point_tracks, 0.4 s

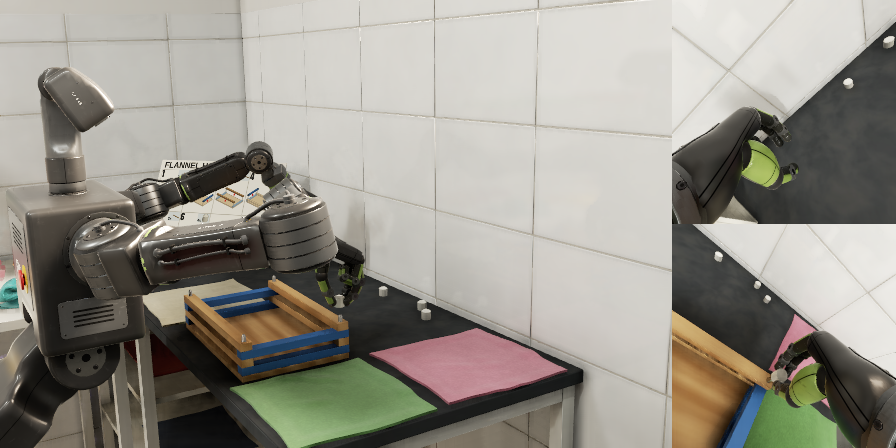R 6 136 1401, 3 98 21, 87 -13 47, 11, tips 15 33 124, 23 60 125, 6 57 125, -10 43 55, -22 42 51. L -73 23 1884, 4 98 21, -93 11 -35, 32, tips 15 -23 124, 23 -70 125, 6 -70 125, -10 -40 66, -21 -39 60. Base. Camera 549, -3 -98 -21
0: (336.1, 233.5, 1.376)
1: (330.8, 298.7, 1.394)
2: (345.3, 295.7, 1.409)
3: (0.015, 0.033, 0.124)
4: (0.023, 0.060, 0.125)
5: (0.006, 0.057, 0.125)
6: (-0.010, 0.043, 0.055)
7: (-0.022, 0.042, 0.051)
10: (303.2, 184.4, 1.859)
11: (295.2, 233.7, 1.875)
12: (315.3, 231.3, 1.893)
13: (0.015, -0.023, 0.124)
14: (0.023, -0.070, 0.125)
15: (0.006, -0.070, 0.125)
16: (-0.010, -0.040, 0.066)
17: (-0.021, -0.039, 0.060)
base: (0.000, 0.000, 0.000)

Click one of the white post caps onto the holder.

0: (336.0, 239.1, 1.379)
1: (333.2, 303.5, 1.400)
2: (342.7, 301.6, 1.409)
3: (0.015, 0.047, 0.120)
4: (0.022, 0.053, 0.123)
5: (0.006, 0.050, 0.122)
6: (-0.011, 0.044, 0.055)
7: (-0.021, 0.041, 0.052)
10: (303.2, 184.5, 1.859)
11: (295.3, 233.7, 1.875)
12: (315.4, 231.3, 1.893)
